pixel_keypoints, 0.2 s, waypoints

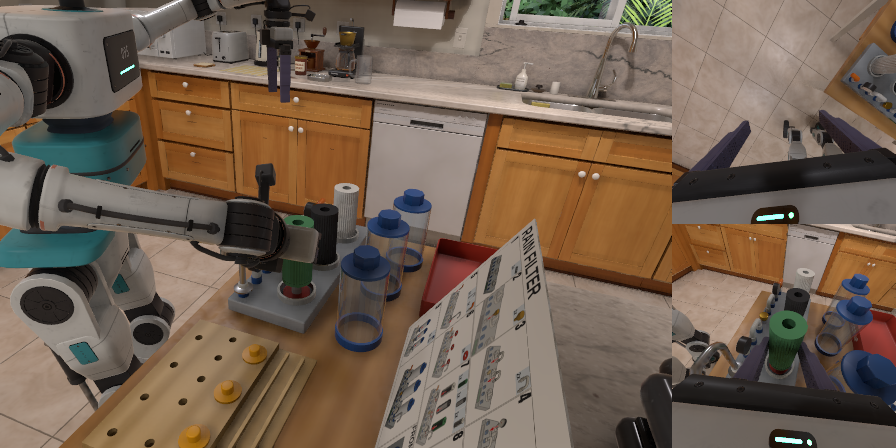R -72 46 756, 14 16 98, 98 15 -16, 54. L -158 -362 1172, -5 88 47, 35 45 -82, 128. Base. Camera 536, 5 -88 -47

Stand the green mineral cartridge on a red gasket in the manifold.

R442525500442533499477541501 L441233500 B500500500
